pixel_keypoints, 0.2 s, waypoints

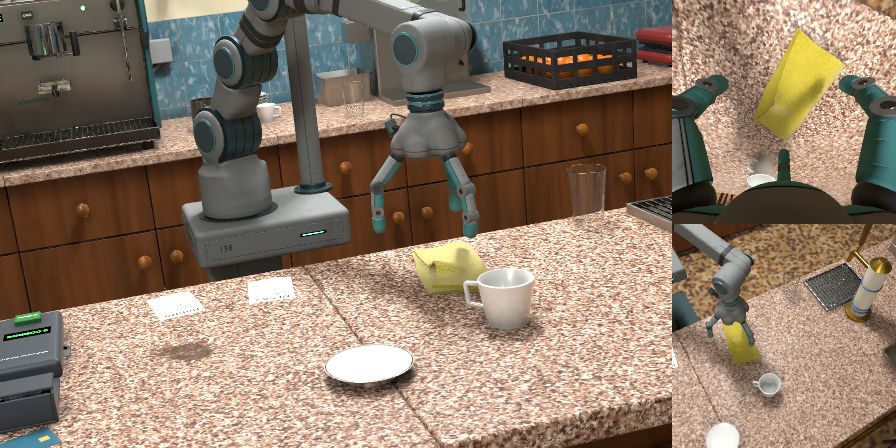R 163 -11 1659, 10 96 27, 99 -11 0, 162, tips 0 -91 179, 78 45 179, -78 45 179. Camera 561, -10 -96 -28

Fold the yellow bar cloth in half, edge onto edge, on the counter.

R589402504540509502636505506t500512500i490494500m509495500
